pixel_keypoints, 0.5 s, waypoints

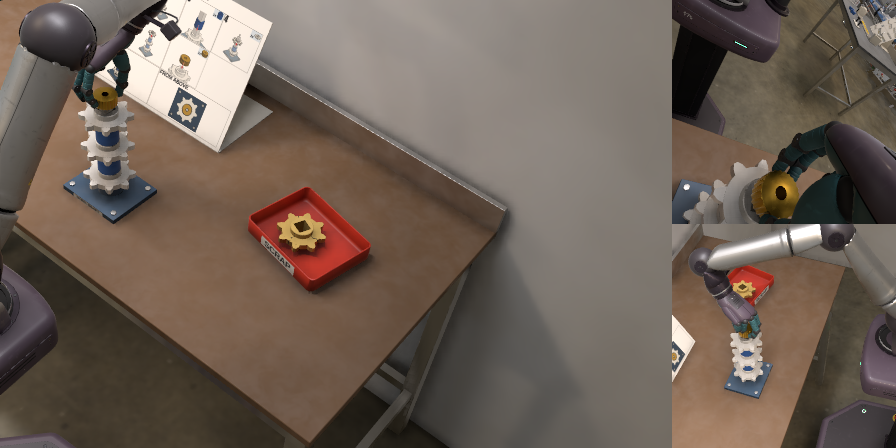R -420 -234 1603, -15 67 72, -79 36 -50, 36, tips 16 20 124, 24 71 125, 6 72 125, -10 43 56, -22 42 51. Camera 1320, 15 -67 -73

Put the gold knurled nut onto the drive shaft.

R267228501280303499260313504t502522494i499489498m500490497r500500500l500500500
